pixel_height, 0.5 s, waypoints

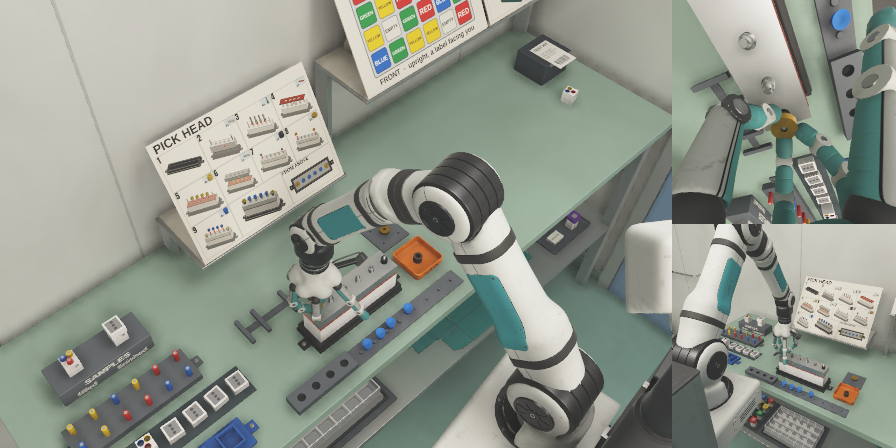R -43 1284 821, 0 100 0, -56 0 -83, 21, tips 0 -18 145, 100 -32 140, 11 16 146, -11 15 145, -89 -29 145. Camera 1409, 0 78 63, 100 0 0

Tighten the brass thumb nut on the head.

R316303127500620500485t500516490i500500500m492486491r508489492l500500500
